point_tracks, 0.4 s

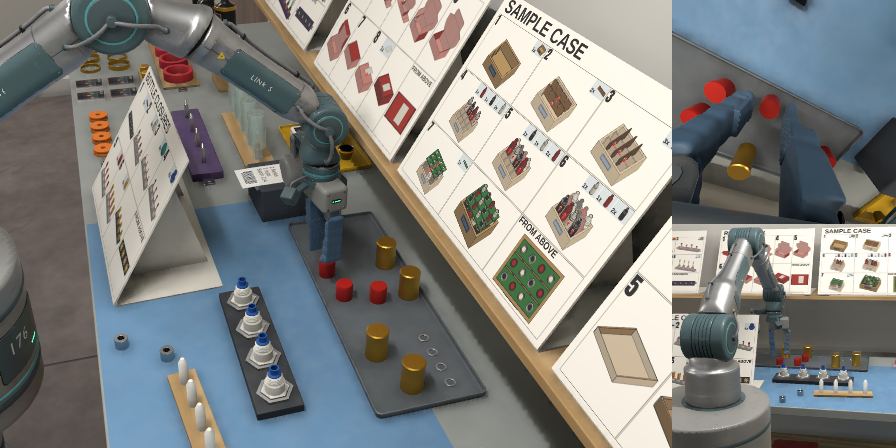R -31 37 1451, -4 84 54, -46 -49 74, 38. Base. Camera 881, 2 -84 -54
0: (319.4, 186.4, 1.386)
1: (324.9, 251.6, 1.430)
2: (310.8, 235.4, 1.473)
base: (0.000, 0.000, 0.000)

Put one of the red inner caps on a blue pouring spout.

0: (318.6, 196.7, 1.396)
1: (324.3, 261.3, 1.439)
2: (310.2, 245.2, 1.482)
